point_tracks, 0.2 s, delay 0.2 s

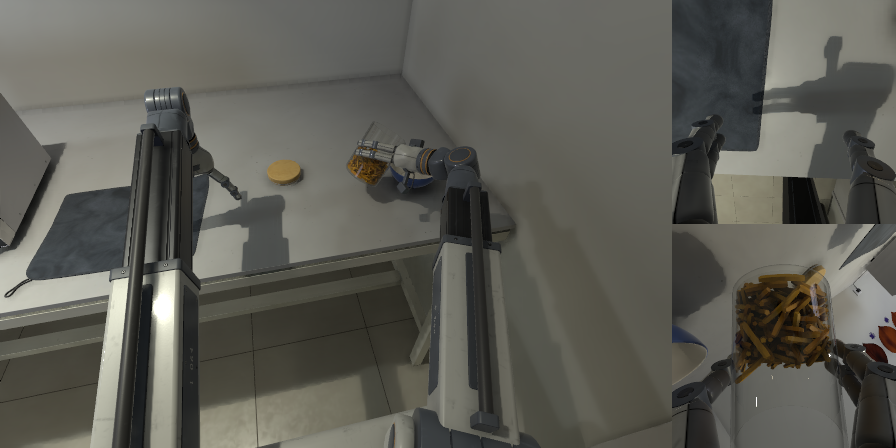R 103 -183 872, -66 -27 71, -71 -8 -70, 91, tips 0 -53 146, 12 56 147, -12 53 147. L -317 -60 818, 0 67 74, 98 -16 14, 126, tips 0 75 145, 12 -74 147, -12 -74 147. Camera 666, 0 -67 -74
0: (412.5, 158.4, 0.787)
1: (387.5, 156.9, 0.910)
2: (360.5, 147.3, 0.833)
3: (0.000, -0.053, 0.146)
4: (0.012, 0.056, 0.147)
5: (-0.012, 0.053, 0.147)
10: (188.6, 158.3, 0.729)
11: (235.1, 194.1, 0.828)
12: (173.1, 202.8, 0.808)
13: (0.000, 0.075, 0.145)
14: (0.012, -0.074, 0.147)
15: (-0.012, -0.074, 0.147)

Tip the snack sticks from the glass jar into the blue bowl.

0: (421.9, 157.8, 0.793)
1: (392.6, 156.8, 0.910)
2: (372.2, 143.9, 0.840)
3: (0.000, -0.024, 0.143)
4: (0.012, 0.032, 0.147)
5: (-0.012, 0.032, 0.147)
10: (188.5, 158.3, 0.729)
11: (235.1, 194.1, 0.828)
12: (173.1, 202.8, 0.808)
